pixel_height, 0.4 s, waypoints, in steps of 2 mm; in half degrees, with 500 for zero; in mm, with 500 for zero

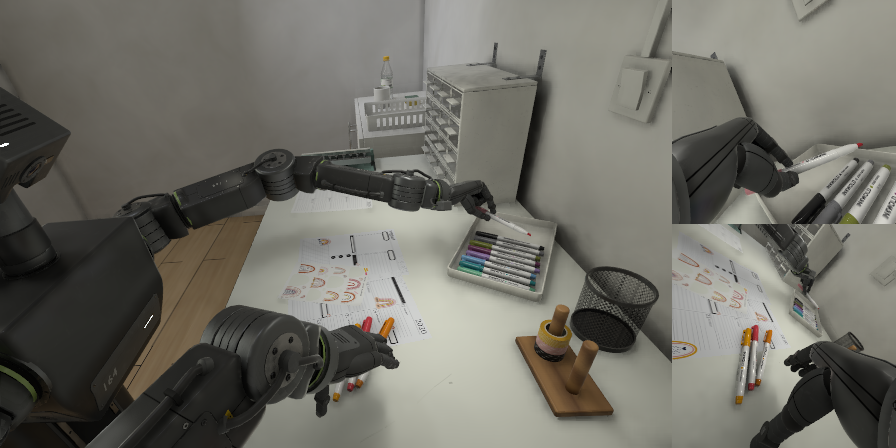R -24 396 269, 4 100 4, 73 -5 69, 81, tips 13 -10 103, 18 89 104, 3 90 105, -11 90 102, -24 88 86. L 297 392 643, 64 76 -10, -70 53 -48, 1, tips 12 -29 104, 13 -47 106, 6 -38 53, -8 -36 48, -18 -35 43. Camera 1198, -5 51 86, 99 10 0

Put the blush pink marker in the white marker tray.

R349378401 L502214395505498491499t501489497i502512495m500500500r500500500l500500500
